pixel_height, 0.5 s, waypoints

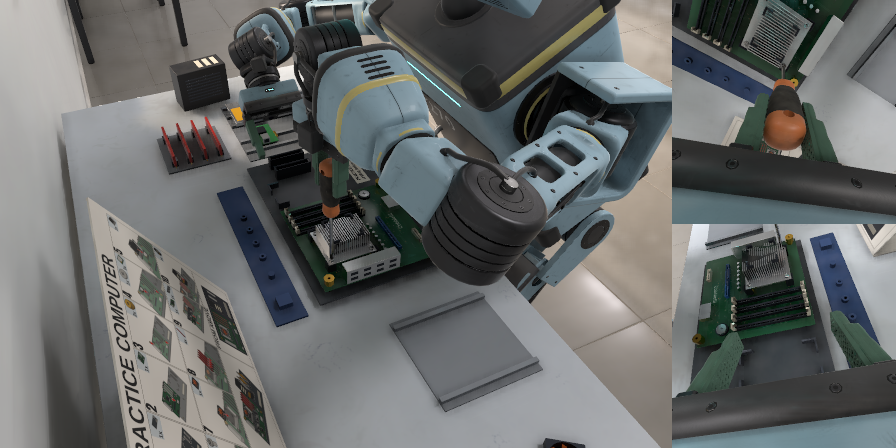R -106 601 904, 33 57 -75, -92 0 -40, 90. L -18 521 681, -1 100 0, 65 1 -76, 31. Base. Camera 732, -1 66 75, 100 2 0

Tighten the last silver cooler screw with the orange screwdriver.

R285145130 L328182209500518500469 B499500500
